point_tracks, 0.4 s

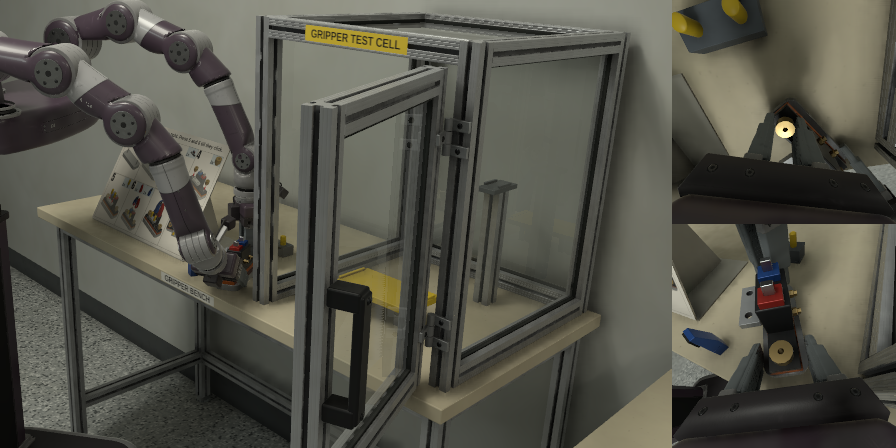R -239 121 1785, 17 35 92, 97 12 -22, 58. L -209 59 1885, -5 94 33, 37 32 -87, 28. Base. Camera 711, 4 -95 -32
0: (212.4, 260.1, 1.674)
1: (212.7, 274.3, 1.793)
2: (245.1, 278.9, 1.776)
10: (247.5, 199.9, 1.845)
11: (249.7, 251.6, 1.864)
12: (244.1, 244.5, 1.906)
base: (0.000, 0.000, 0.000)

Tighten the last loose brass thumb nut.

0: (212.6, 260.0, 1.675)
1: (216.4, 274.7, 1.792)
2: (241.3, 278.3, 1.779)
10: (247.7, 193.7, 1.841)
11: (252.5, 245.3, 1.863)
12: (241.1, 239.2, 1.897)
